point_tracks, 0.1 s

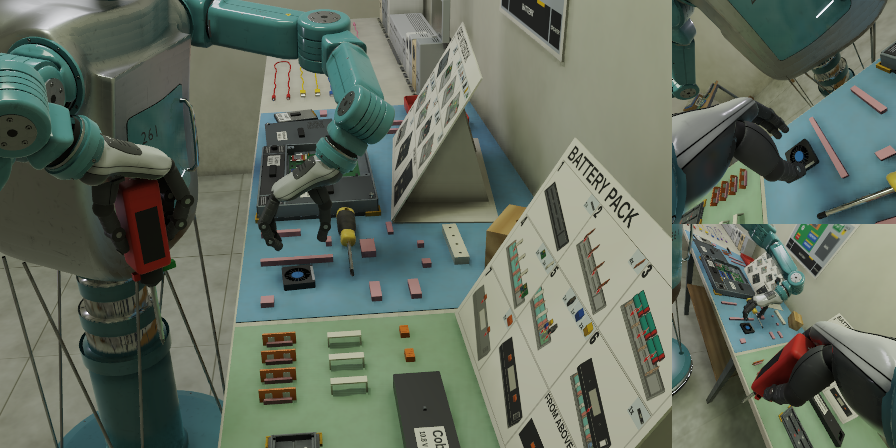R -211 7 862, 6 81 58, 79 -39 47, 35, tips 14 13 124, 19 63 125, 4 64 125. L -57 20 1193, 3 89 45, 98 -11 14, 55, tips 15 -12 124, 21 -82 125, 4 -82 125. Base. Camera 624, -5 -89 -45
0: (125.9, 135.7, 0.792)
1: (126.4, 238.7, 0.849)
2: (170.7, 219.4, 0.875)
3: (0.014, 0.013, 0.124)
4: (0.019, 0.063, 0.125)
5: (0.004, 0.064, 0.125)
10: (293.9, 164.6, 1.138)
11: (321.9, 232.8, 1.198)
12: (274.7, 238.1, 1.188)
13: (0.015, -0.012, 0.124)
14: (0.021, -0.082, 0.125)
15: (0.004, -0.082, 0.125)
base: (0.000, 0.000, 0.000)

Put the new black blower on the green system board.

0: (125.9, 134.8, 0.792)
1: (132.6, 235.2, 0.852)
2: (164.9, 221.1, 0.871)
3: (0.017, 0.057, 0.111)
4: (0.020, 0.035, 0.112)
5: (0.004, 0.049, 0.118)
10: (292.6, 179.6, 1.139)
11: (321.4, 247.7, 1.196)
12: (274.0, 252.0, 1.190)
14: (0.021, -0.081, 0.125)
